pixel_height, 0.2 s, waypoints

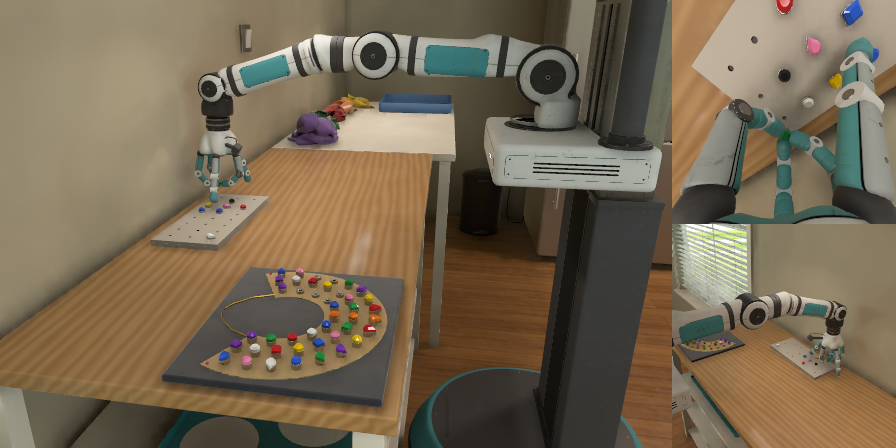R -299 401 1390, -3 100 0, -95 -3 30, 10, tips 0 -12 131, 98 -32 141, 8 11 132, -7 10 132, -93 -30 143. Base. Camera 444, 0 34 94, 100 1 0

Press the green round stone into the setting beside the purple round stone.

R221185044500500500490t500509493i500499500m493491492r507491492l503501502 B500500500
